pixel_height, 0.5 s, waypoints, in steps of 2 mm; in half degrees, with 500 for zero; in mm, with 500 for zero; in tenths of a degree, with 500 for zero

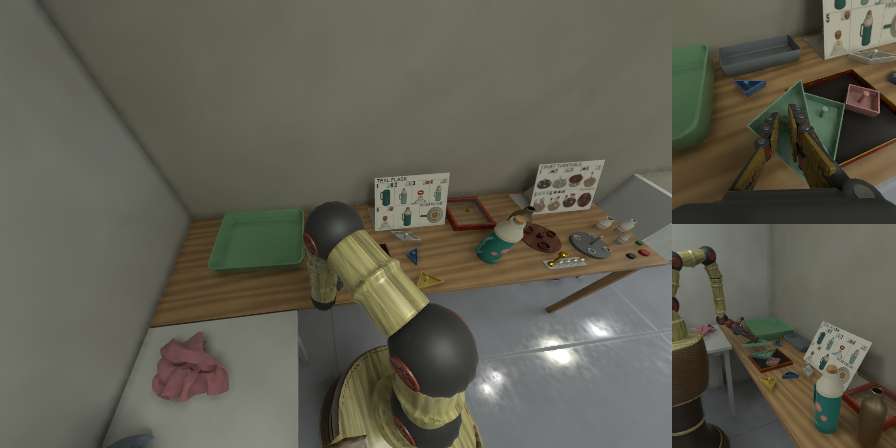R 4 888 530, 15 58 80, 98 0 -19, 14. Base. Camera 1779, 0 75 66, 100 0 0

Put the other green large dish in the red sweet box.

R352264451500566500486
